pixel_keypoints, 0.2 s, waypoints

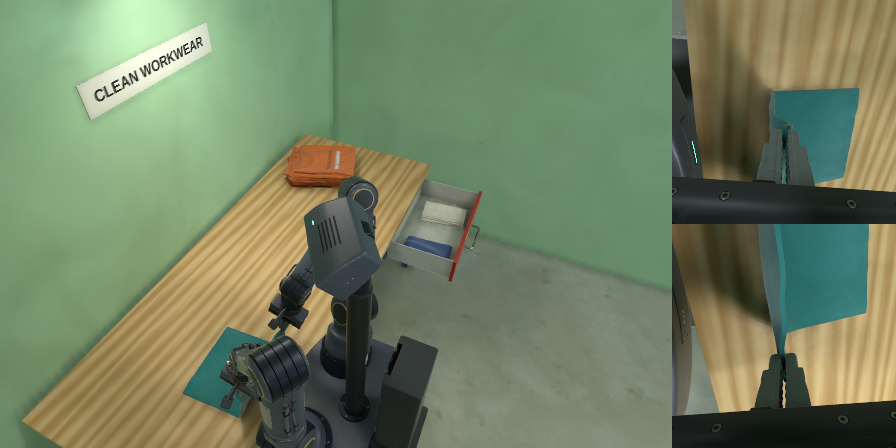R -166 322 1382, -25 62 74, -87 -48 12, 3. L -271 468 1225, -25 62 74, -87 -48 12, 4. Base. Camera 2184, -1 -73 -68

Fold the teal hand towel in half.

R450620503447649503444647502 L404720503397741503407750501 B500500500
